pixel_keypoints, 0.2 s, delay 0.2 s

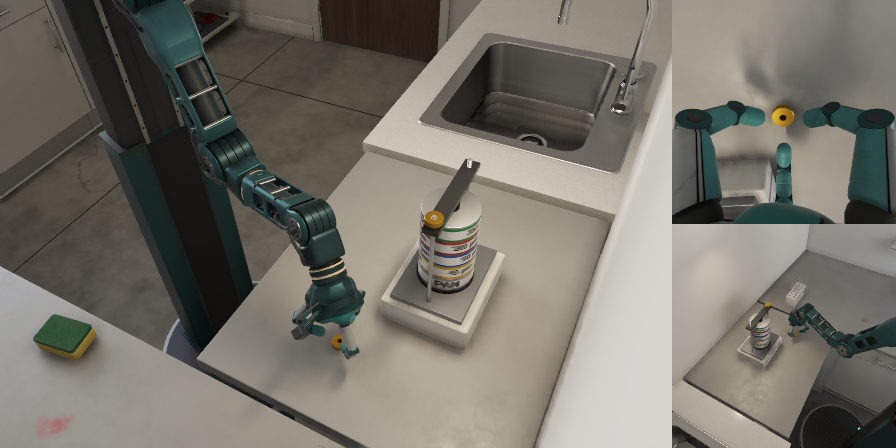R 4 204 1072, 7 70 71, -40 -64 66, 46, tips 0 -32 138, 27 16 136, -27 15 136. Base. Camera 932, -7 -71 -71

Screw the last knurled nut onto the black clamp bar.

R498604502510687499494643503t500500500i500500500m500500500 B500500500
